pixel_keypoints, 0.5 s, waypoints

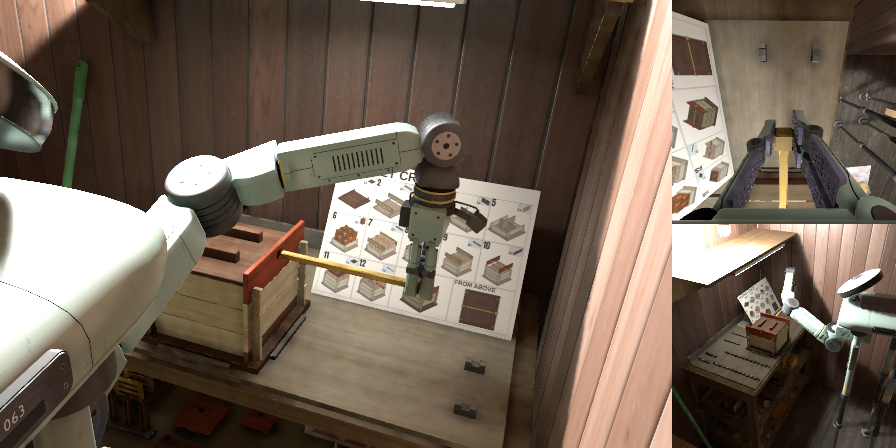R 141 98 954, -7 91 41, -34 37 -87, 21. Base. Camera 663, 6 -91 -41

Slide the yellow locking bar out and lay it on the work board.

R602491495594582493590597499
